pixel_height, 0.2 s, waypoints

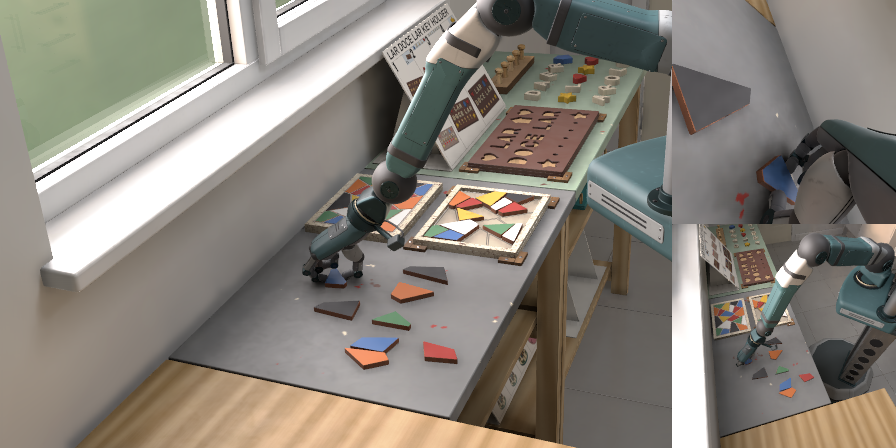R -72 868 1536, -2 96 27, -100 -1 -6, 13, tips 17 27 106, 17 65 108, 6 44 66. Base. Camera 866, -4 44 90, 100 8 0

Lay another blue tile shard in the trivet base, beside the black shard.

R334280000502498500498t500501499i500497499m500500500 B500500500
